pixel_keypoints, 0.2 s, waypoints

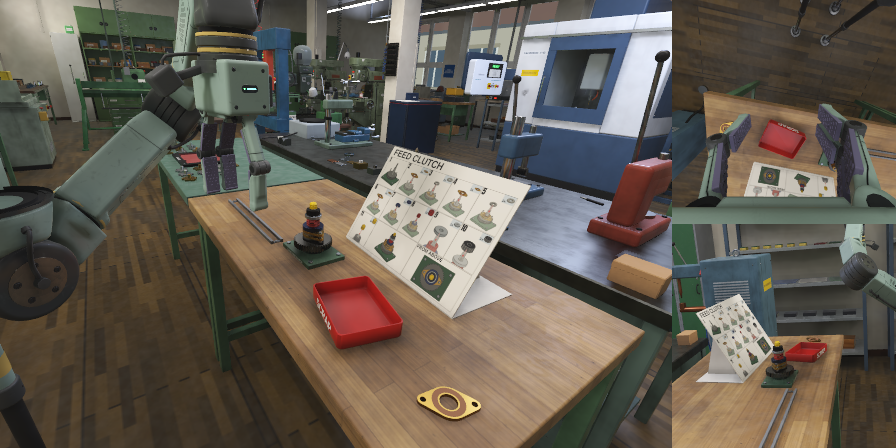R -124 -44 435, -4 92 39, -69 -30 66, 83. Base. Camera 1304, 4 -92 -39

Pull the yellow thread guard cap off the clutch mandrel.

R414294631436435666405423578 B500500500
